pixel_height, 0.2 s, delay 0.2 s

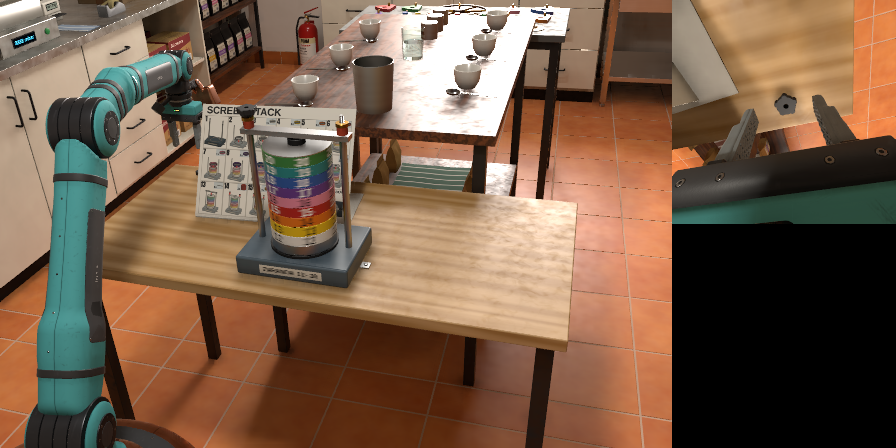R -469 748 1826, 0 100 -1, -94 0 33, 64. Base. Camera 876, -3 49 87, 100 6 0

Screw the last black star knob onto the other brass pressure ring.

R199156067501466500500 B500500500
